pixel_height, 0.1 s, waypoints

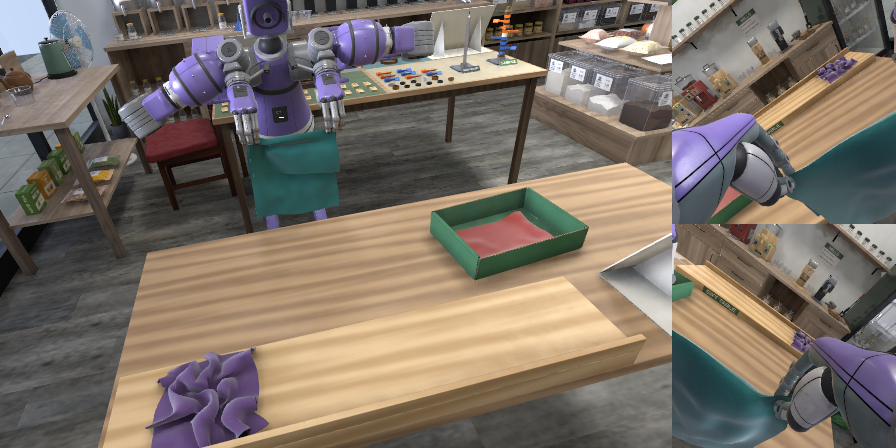R -243 407 1001, 2 99 -13, 21 -13 -97, 0, tips 16 43 122, 21 57 124, 4 57 124, -13 54 122. L -47 406 1044, 2 99 -13, -21 13 97, 0, tips 16 -42 123, 21 -56 125, 4 -57 124, -13 -52 122. Base. Camera 658, -4 57 82, 100 7 0

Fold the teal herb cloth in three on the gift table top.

R255147229500500500500t500505498i500496499m500500500r500500500 L330135229500500500500t501493498i500506498m500501500r500500500 B500500500
